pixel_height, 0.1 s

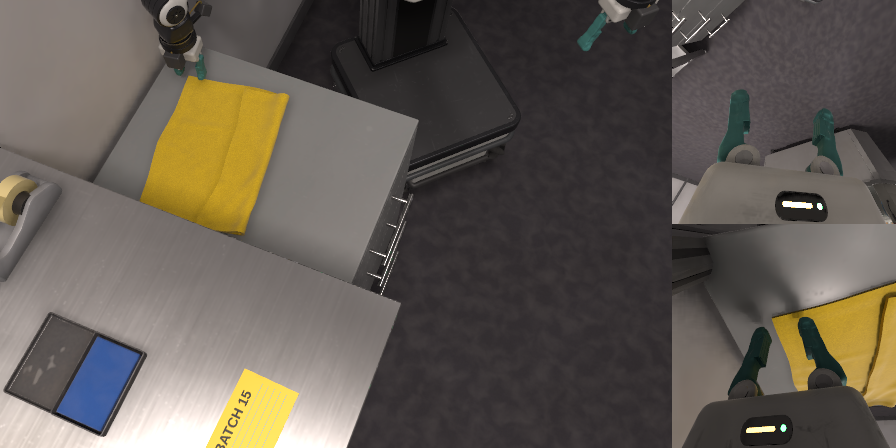R -309 1058 771, 0 100 0, 97 0 -25, 31. L 435 821 666, 0 100 0, 92 0 39, 72. Camera 1207, -1 93 38, 100 1 0

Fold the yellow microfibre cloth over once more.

R191075130500499500500 L607032385
